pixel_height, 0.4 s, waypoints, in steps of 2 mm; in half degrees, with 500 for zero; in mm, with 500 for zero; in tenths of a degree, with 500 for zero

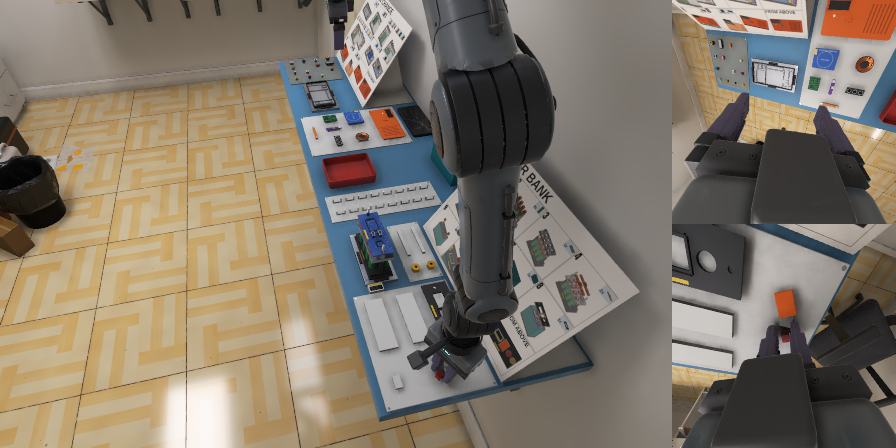R 205 778 343, -1 100 0, 64 1 -77, 20. L 0 508 1246, 0 93 36, 12 35 -93, 94. Base. Camera 1622, 0 73 68, 100 0 0

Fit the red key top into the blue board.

R443368422500500500480 L336031557 B500500500
